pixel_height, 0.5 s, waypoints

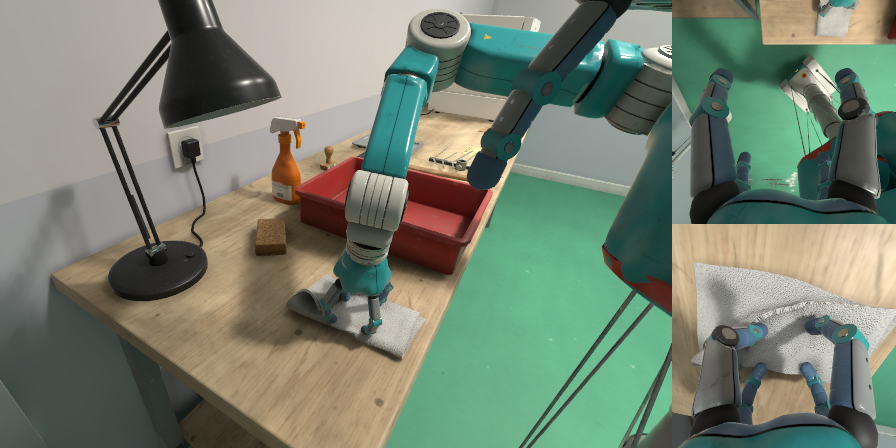R 50 402 413, -5 99 11, 42 12 -90, 56, tips 0 -32 123, 38 0 123, 0 37 122, -39 0 123. L 152 61 185, 0 100 0, -24 0 97, 126, tips 0 73 123, 73 0 123, 0 -73 123, -73 0 123. Camera 422, 2 50 86, 100 -5 0

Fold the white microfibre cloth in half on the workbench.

R352307019500500500523t500491500i502500500m500516501r497500501 L597162362
